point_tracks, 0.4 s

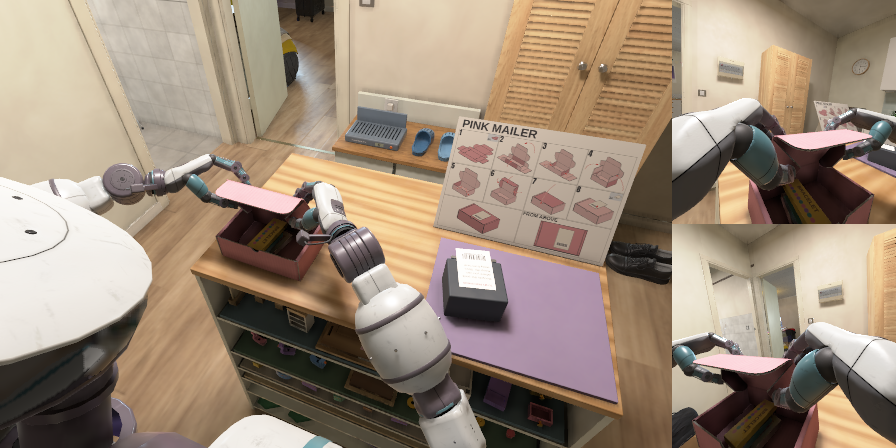R -89 -33 916, -61 11 78, 22 -93 30, 35, tips 21 30 154, 30 86 155, 5 85 155. L -243 -77 966, 80 51 31, -47 86 -20, 35, tips 21 -30 153, 30 -86 154, 6 -85 154. Base. Camera 1649, -3 -73 -68
0: (327.7, 200.7, 0.821)
1: (294.3, 219.6, 0.907)
2: (300.1, 198.1, 0.924)
3: (0.021, 0.030, 0.154)
4: (0.030, 0.086, 0.155)
5: (0.005, 0.085, 0.155)
10: (192.6, 165.1, 0.929)
11: (231.1, 201.5, 0.960)
12: (242.7, 182.8, 0.971)
13: (0.021, -0.030, 0.153)
14: (0.030, -0.086, 0.154)
15: (0.006, -0.085, 0.154)
base: (0.000, 0.000, 0.000)

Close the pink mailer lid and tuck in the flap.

0: (321.6, 224.6, 0.825)
1: (293.5, 233.0, 0.924)
2: (296.9, 211.6, 0.926)
3: (0.021, 0.032, 0.153)
4: (0.030, 0.084, 0.154)
5: (0.006, 0.084, 0.154)
10: (187.8, 186.1, 0.932)
11: (232.3, 212.8, 0.976)
12: (239.1, 196.7, 0.974)
13: (0.022, -0.039, 0.151)
14: (0.030, -0.081, 0.153)
15: (0.006, -0.083, 0.153)
